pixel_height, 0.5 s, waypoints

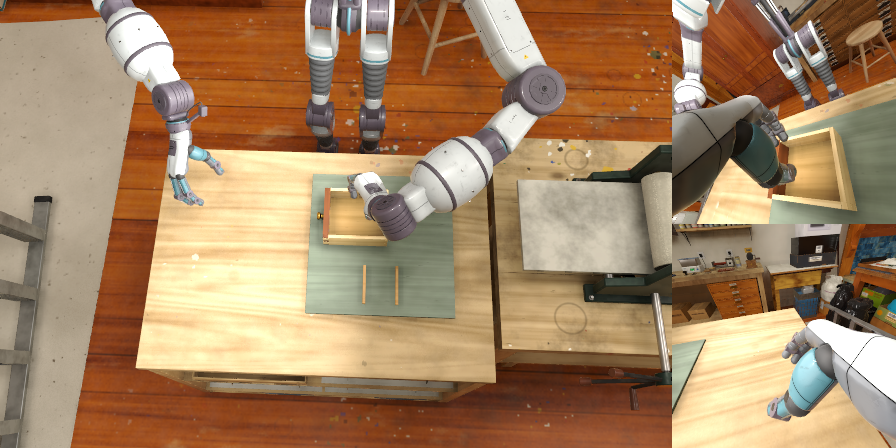R -380 1514 680, 49 83 -28, -51 1 -86, 82, tips 21 6 153, 30 109 155, 6 109 155. L 51 1477 607, -16 99 3, 37 8 -93, 44, tips 22 -26 153, 29 -90 154, 6 -91 154. Base. Camera 1636, -2 94 35, 100 2 0

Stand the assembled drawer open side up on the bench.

done
